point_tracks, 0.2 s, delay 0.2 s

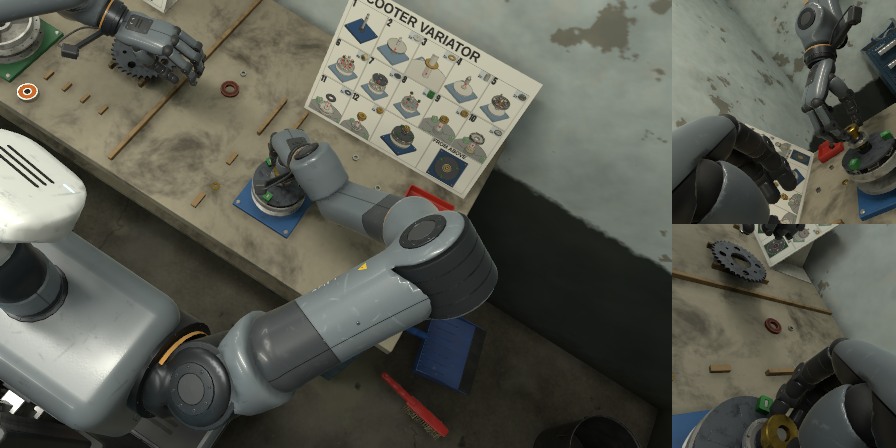R -104 -105 1093, -17 37 91, -25 -91 33, 24, tips 17 26 123, 25 67 125, 6 67 125, -14 42 57. L -289 -278 1072, 37 48 80, -89 -5 44, 31, tips 17 -23 123, 26 -70 124, 6 -71 125, -15 -71 121. Base. Camera 1106, 17 -38 -91
0: (286.9, 136.4, 0.984)
1: (283.5, 178.7, 1.086)
2: (278.4, 158.3, 1.100)
3: (0.017, 0.026, 0.123)
4: (0.025, 0.067, 0.125)
5: (0.006, 0.067, 0.125)
6: (-0.014, 0.042, 0.057)
10: (140.6, 27.7, 0.976)
11: (171.2, 76.3, 1.083)
12: (192.3, 74.5, 1.061)
13: (0.017, -0.023, 0.123)
14: (0.026, -0.070, 0.124)
15: (0.006, -0.071, 0.125)
16: (-0.015, -0.071, 0.121)
base: (0.000, 0.000, 0.000)

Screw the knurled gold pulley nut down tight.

0: (287.7, 136.0, 0.983)
1: (281.3, 175.0, 1.087)
2: (283.3, 161.5, 1.099)
3: (0.018, 0.039, 0.120)
4: (0.024, 0.060, 0.123)
5: (0.006, 0.061, 0.123)
6: (-0.013, 0.042, 0.057)
10: (140.8, 27.8, 0.976)
11: (171.5, 76.4, 1.083)
12: (192.4, 74.6, 1.061)
13: (0.017, -0.023, 0.124)
15: (0.006, -0.070, 0.125)
